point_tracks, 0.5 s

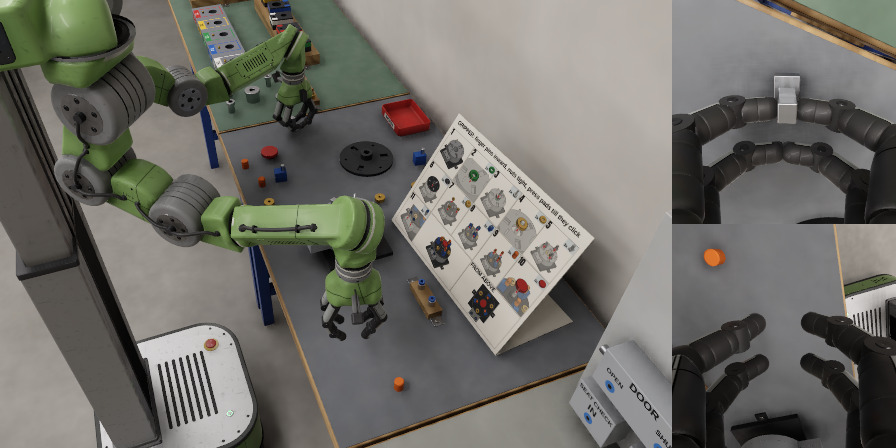R 30 181 1085, 1 72 70, -100 7 -5, 26, tips 18 -21 147, 18 21 147, -18 21 147, -18 -21 147. L -111 -276 1706, 1 72 70, 77 -45 45, 8, tips 18 13 131, 18 -11 131, -18 -6 130, -18 6 130. Base. Camera 1012, -1 -72 -70
0: (352.4, 280.6, 1.001)
1: (364.4, 323.1, 1.086)
2: (339.1, 325.0, 1.084)
3: (0.018, -0.021, 0.147)
4: (0.018, 0.021, 0.147)
5: (-0.018, 0.021, 0.147)
6: (-0.018, -0.021, 0.147)
10: (293.3, 88.1, 1.623)
11: (299.6, 123.4, 1.713)
12: (291.6, 127.1, 1.700)
13: (0.018, 0.013, 0.131)
14: (0.018, -0.011, 0.131)
15: (-0.018, -0.006, 0.130)
16: (-0.018, 0.006, 0.130)
base: (0.000, 0.000, 0.000)

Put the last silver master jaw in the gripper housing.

0: (352.3, 280.7, 1.001)
1: (364.4, 323.1, 1.086)
2: (338.9, 325.1, 1.084)
4: (0.018, 0.021, 0.146)
6: (-0.018, -0.021, 0.146)
10: (292.7, 73.7, 1.588)
11: (298.0, 111.0, 1.677)
12: (292.0, 113.6, 1.668)
13: (0.018, 0.007, 0.127)
14: (0.018, -0.002, 0.126)
15: (-0.018, 0.002, 0.125)
16: (-0.018, -0.004, 0.125)
